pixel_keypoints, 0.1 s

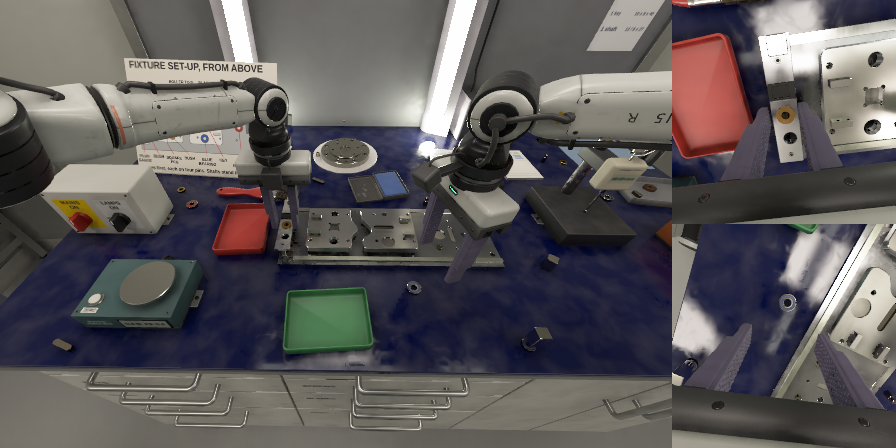R 181 55 483, 0 70 72, -28 -69 67, 76. L -112 -5 609, 0 70 72, 100 1 0, 33. Base. Head 0 46. Camera 485, 0 -70 -72

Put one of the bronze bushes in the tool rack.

R624469501 L441428499463495499436495499 B500500500
